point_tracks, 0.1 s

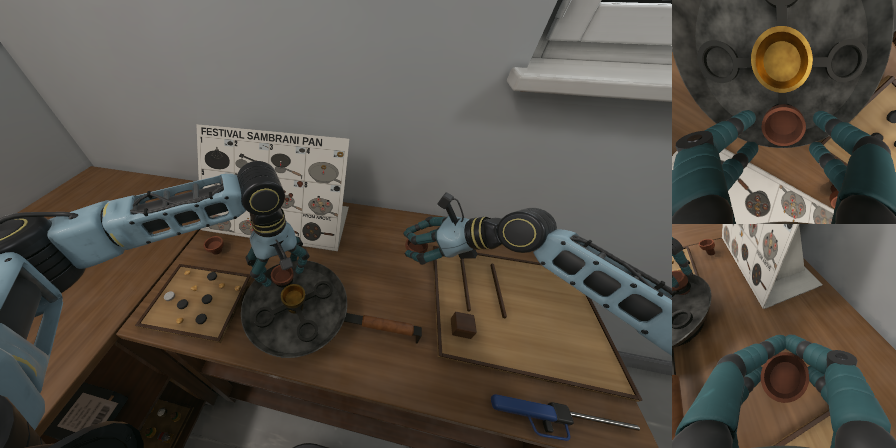R 177 34 604, -60 11 79, 63 -55 55, 0, tips 19 -4 130, 19 7 130, -19 30 131, -19 -29 131. L -122 98 582, 0 70 71, -89 32 -32, 55, tips 19 36 131, 19 -36 131, -19 -36 131, -19 36 131. Base. Head 12 45. Camera 583, 0 -71 -71
0: (464.3, 233.7, 0.509)
1: (410.4, 240.6, 0.598)
2: (414.5, 235.5, 0.609)
3: (0.019, -0.004, 0.130)
4: (0.019, 0.007, 0.130)
5: (-0.019, 0.030, 0.131)
6: (-0.019, -0.029, 0.131)
10: (270.3, 230.2, 0.496)
11: (262.8, 274.2, 0.569)
12: (295.8, 261.4, 0.594)
13: (0.019, 0.036, 0.131)
14: (0.019, -0.036, 0.131)
15: (-0.019, -0.036, 0.131)
16: (-0.019, 0.036, 0.131)
base: (0.000, 0.000, 0.000)
head: (0.210, 0.784)

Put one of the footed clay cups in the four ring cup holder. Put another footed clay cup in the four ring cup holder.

0: (453.5, 235.3, 0.504)
1: (399.2, 245.5, 0.587)
2: (402.6, 239.7, 0.599)
3: (0.019, 0.005, 0.126)
4: (0.019, -0.007, 0.123)
5: (-0.019, 0.016, 0.128)
6: (-0.019, -0.013, 0.127)
10: (260.6, 217.8, 0.488)
11: (254.4, 264.9, 0.559)
12: (287.8, 250.9, 0.586)
13: (0.019, 0.037, 0.131)
